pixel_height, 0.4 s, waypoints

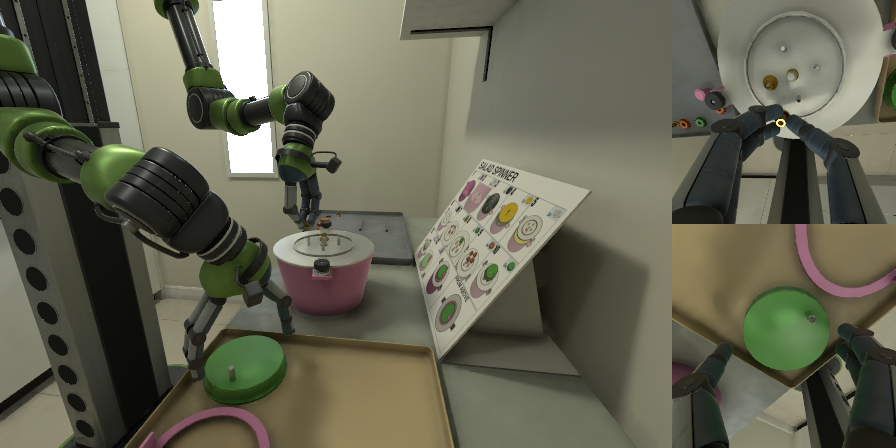R -130 286 364, 0 100 0, -81 0 -59, 116, tips 0 -67 145, 12 66 147, -12 66 147. L -67 173 598, 5 99 13, -41 14 -90, 4, tips 0 11 145, 12 -9 147, -12 -11 147. Base. Camera 336, 0 29 96, 100 1 0

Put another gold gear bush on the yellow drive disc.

R244343049500501501499t500500500i500500500m500500501 L304224155499500499496t500499500i500502499m500503499 B500500500
